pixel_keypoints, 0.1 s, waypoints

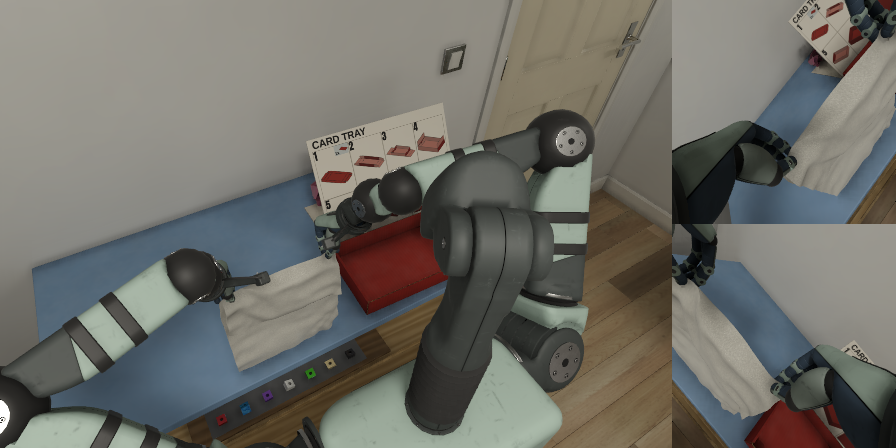R -16 57 863, -5 80 60, -58 -51 63, 0, tips 13 37 102, 14 48 105, 3 45 104, -11 41 103. L -192 135 809, 13 72 68, 34 61 -72, 0, tips 15 -40 101, 18 -52 105, 3 -52 104, -11 -47 102. Base. Camera 911, 0 -71 -71

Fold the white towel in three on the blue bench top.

R497473491498555490492546491t503521489i503484493m500497498r500501500 L377552493398626492396614492t501483491i499513494m501507497r500500500 B500500500
